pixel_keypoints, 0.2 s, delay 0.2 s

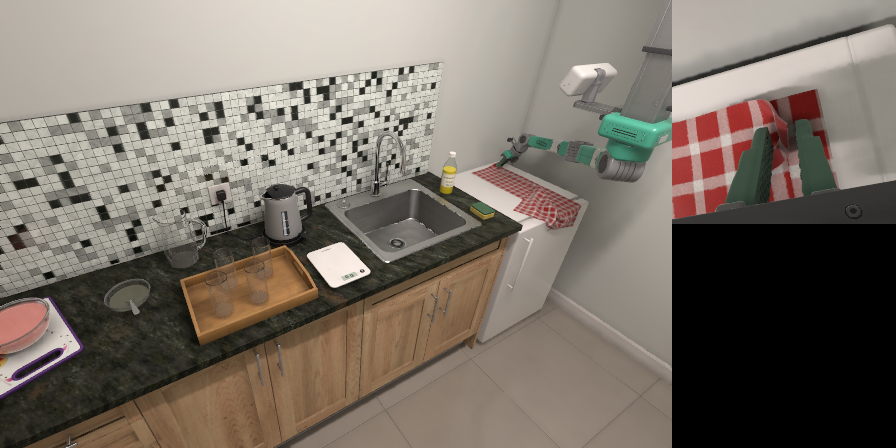R 991 -356 2214, -33 49 81, 86 -19 47, 20. Base. Camera 1837, -1 -82 -57

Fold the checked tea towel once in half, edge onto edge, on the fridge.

R675391502661411505666408503
